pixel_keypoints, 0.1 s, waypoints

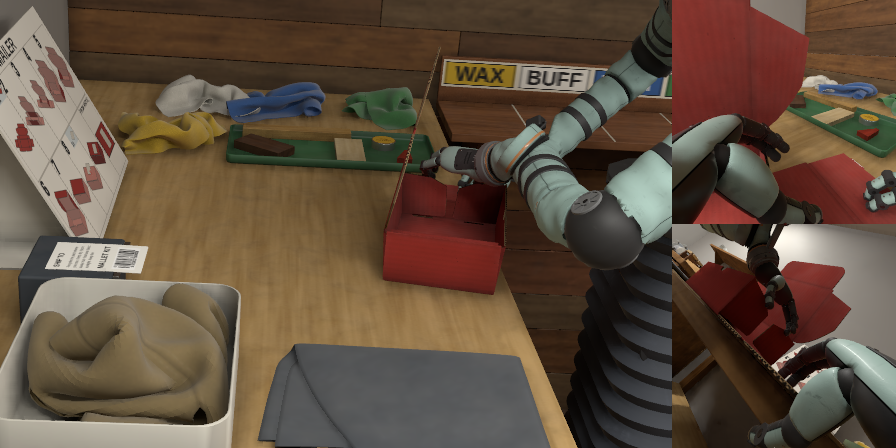R 237 -38 1774, -59 78 -21, -44 -52 -73, 52, tips 13 7 105, 17 72 105, 3 72 105. L 188 -76 1631, 3 32 95, 96 27 -12, 58, tips 13 -4 105, 18 -75 105, 4 -75 105. Base. Camera 645, 7 -91 -40

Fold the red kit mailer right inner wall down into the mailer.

R673388501642481498629454504t500500500i501495500m500492500 L623383500642438500592418500t498500500i500500500m499500501 B500500500
